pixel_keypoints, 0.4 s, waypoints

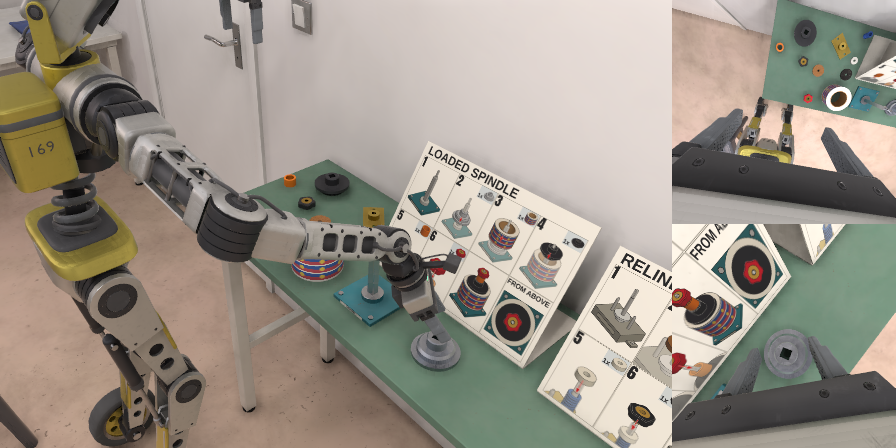R 195 181 1130, 51 70 49, -2 58 -81, 66. L -203 -419 1307, 0 81 58, 63 45 -63, 110. Base. Camera 893, 0 -81 -58

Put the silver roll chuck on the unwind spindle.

R571607527 L401132500
